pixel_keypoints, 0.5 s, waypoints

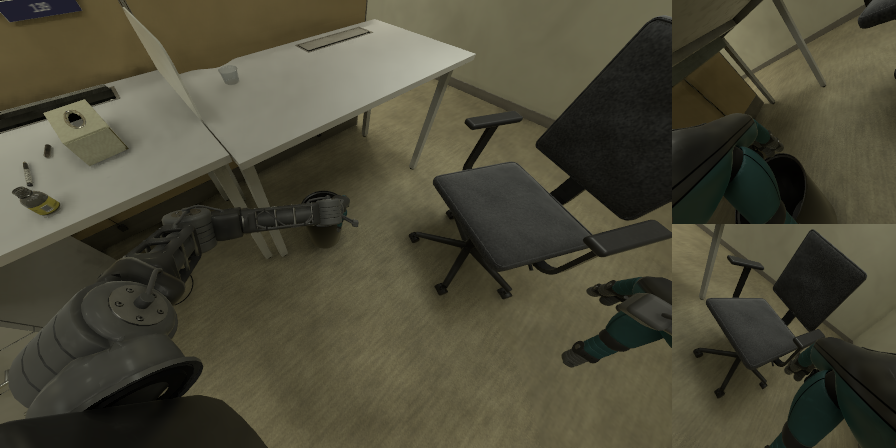R 335 132 297, 0 56 83, 74 -55 37, 96, tips 15 -12 123, 21 106 124, 4 106 125, -13 107 122. L 26 -30 875, 2 47 88, -27 85 -45, 96, tips 15 12 123, 21 -104 125, 4 -106 126, -12 -107 121. Base. Head 48 56. Camera 1166, 0 -56 -83

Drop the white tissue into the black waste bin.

R867608499 L514474434509519444516479444t500500500i500499500m499501500r500500500 B500500500
